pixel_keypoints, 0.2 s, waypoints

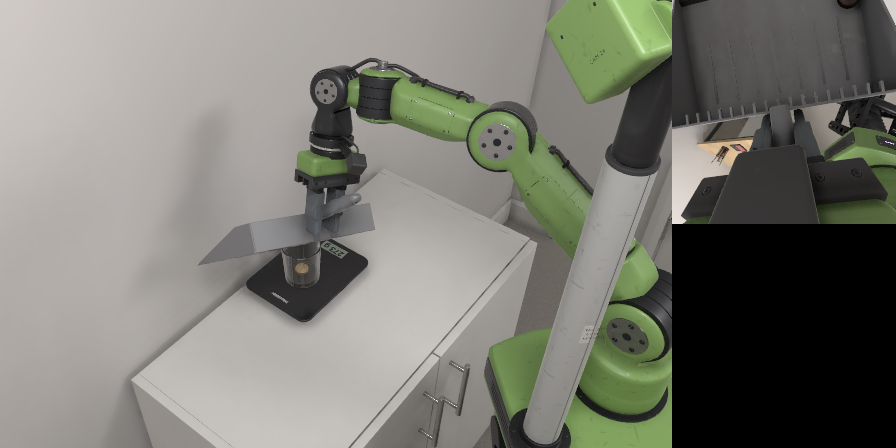R -22 1 1192, -10 93 36, 79 -14 59, 26. Camera 1128, 0 -74 -68

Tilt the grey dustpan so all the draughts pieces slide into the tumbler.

R489386502481494508491491495
